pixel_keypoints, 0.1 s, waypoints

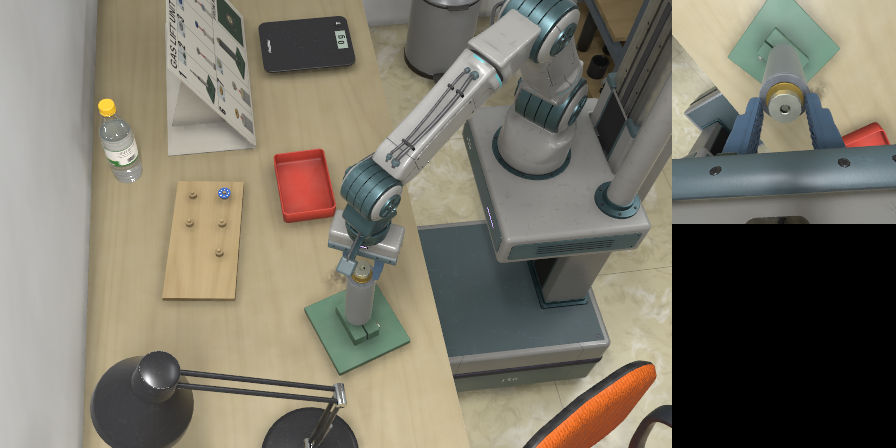R 45 72 1288, -3 54 84, -96 -26 14, 38. Camera 1341, 2 -55 -83

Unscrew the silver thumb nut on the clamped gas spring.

R529505500530565502519560498
